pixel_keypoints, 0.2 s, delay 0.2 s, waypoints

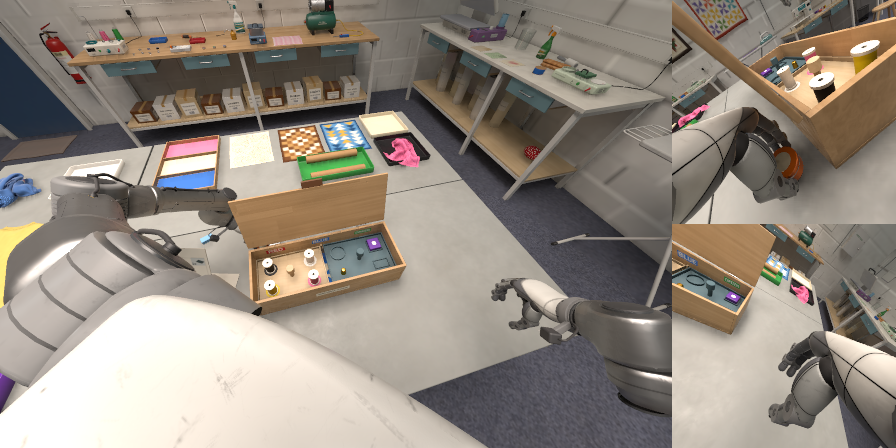R 426 216 561, -1 66 75, 1 -75 66, 51, tips 13 17 134, 25 85 135, 6 85 135, -11 43 71. L -298 94 916, 8 67 73, -99 12 0, 44, tips 13 -19 134, 26 -78 135, 6 -81 135, -11 -46 60. Base. Head 30 53. Camera 828, 0 -60 -80

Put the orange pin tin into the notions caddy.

R700595500675647504662608495t500500500i501499500r500500499 L415500492419530492431528493t499489498i499505499m500506498r500501501 B500500499 E497500
